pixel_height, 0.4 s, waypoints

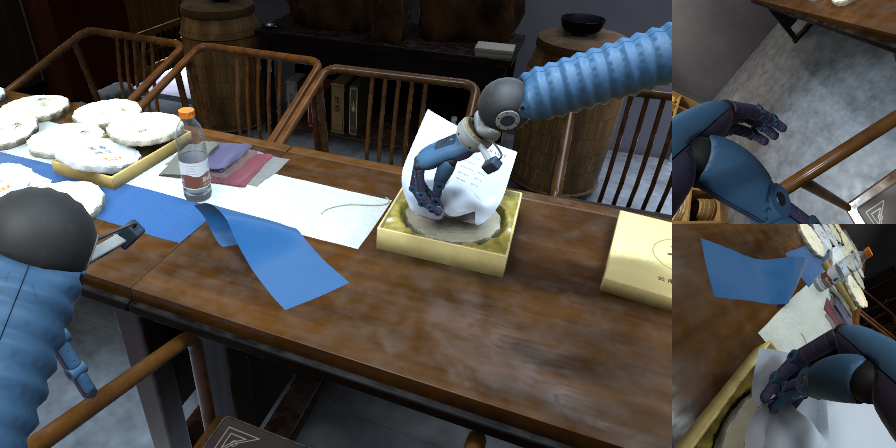R 189 545 877, 7 99 8, -94 4 34, 0, tips 5 37 142, 21 37 139, 5 51 146, -11 45 136. L -326 471 419, 0 100 0, 92 0 -39, 116, tips 15 27 139, 23 -111 142, 6 -111 142, -11 -111 137. Camera 652, 0 55 83, 100 0 0

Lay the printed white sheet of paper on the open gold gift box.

R437222075478506501500t511533494i498492494m501481490r500499500 L039368181500500500500
